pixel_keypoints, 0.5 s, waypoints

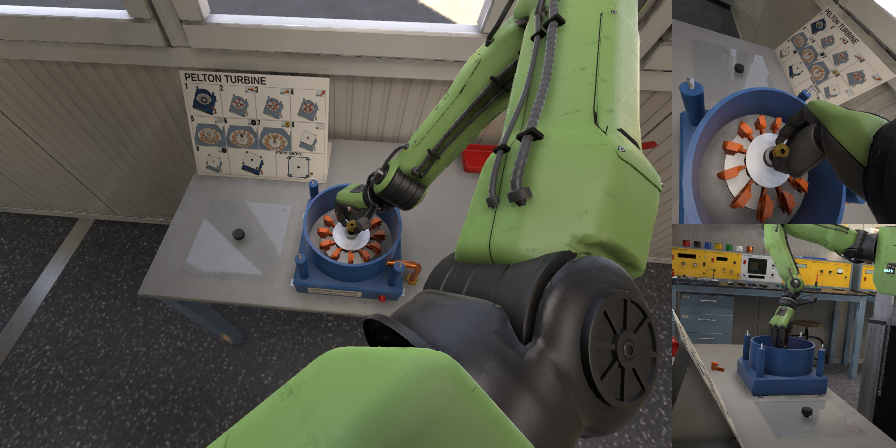R 38 1 678, 5 61 79, -65 -59 49, 17, tips 17 29 124, 24 62 125, 6 62 125, -10 40 59. Base. Head -37 57. Camera 708, 0 -54 -84

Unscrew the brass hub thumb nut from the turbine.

R518451491519503508511497490t499519493i498489496m500489495r500501498 B500500500
